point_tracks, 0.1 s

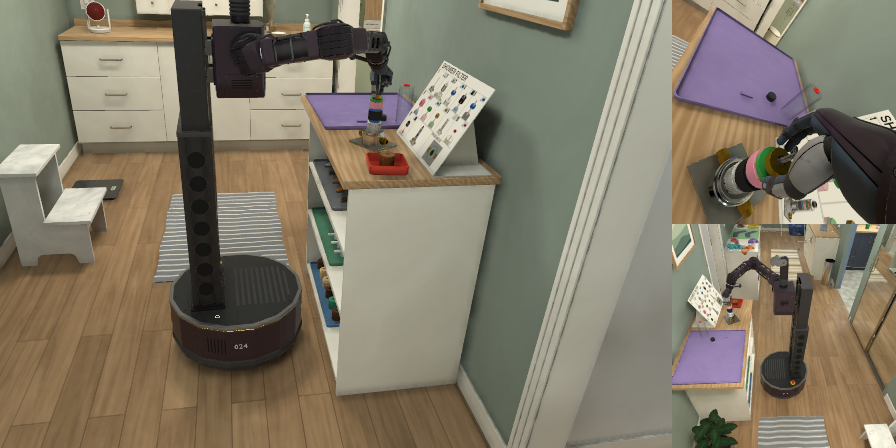R 134 -434 1762, -4 89 46, 36 -41 84, 40, tips 12 13 104, 20 65 105, 5 65 105, -9 34 55, -18 33 50. Base. Camera 1463, 5 -88 -46
0: (378.2, 55.4, 1.707)
1: (372.7, 94.5, 1.737)
2: (378.0, 90.7, 1.787)
3: (0.012, 0.013, 0.104)
4: (0.020, 0.065, 0.105)
5: (0.005, 0.065, 0.105)
6: (-0.009, 0.034, 0.055)
7: (-0.018, 0.033, 0.050)
base: (0.000, 0.000, 0.000)

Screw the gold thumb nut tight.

0: (378.8, 55.6, 1.705)
1: (377.3, 95.0, 1.736)
2: (374.0, 90.7, 1.785)
3: (0.012, 0.017, 0.104)
4: (0.020, 0.062, 0.105)
5: (0.005, 0.061, 0.105)
